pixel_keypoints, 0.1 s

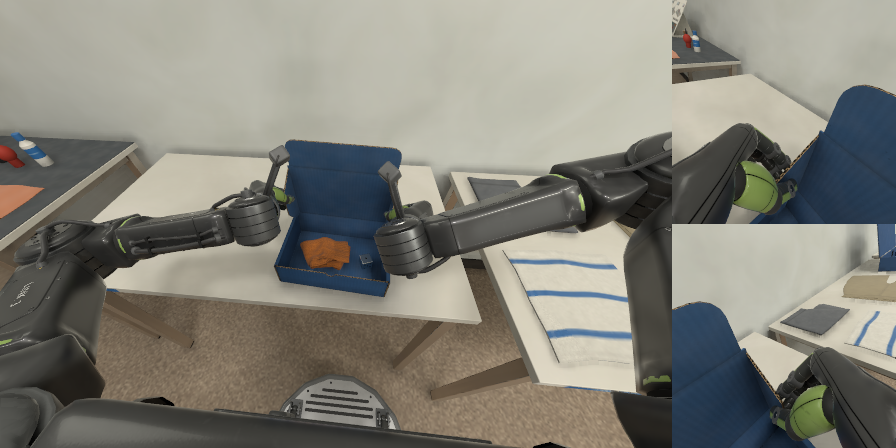R 134 -25 516, -26 -7 96, 93 -27 23, 0, tips 16 34 124, 20 51 126, 4 46 123, -12 47 121, -27 49 109. L -121 -65 547, 42 -1 91, 82 42 -37, 0, tips 16 -37 124, 22 -54 126, 4 -49 125, -12 -47 122, -28 -90 109. Base. Head 5 48. Camera 1354, 0 -67 -74

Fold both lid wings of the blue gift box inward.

R588493512551492510557490508t499515495i500486495m500499499r500500500l500500500 L412458502455470498447464504t499488496i499512495m500503498l500500500 B500500500
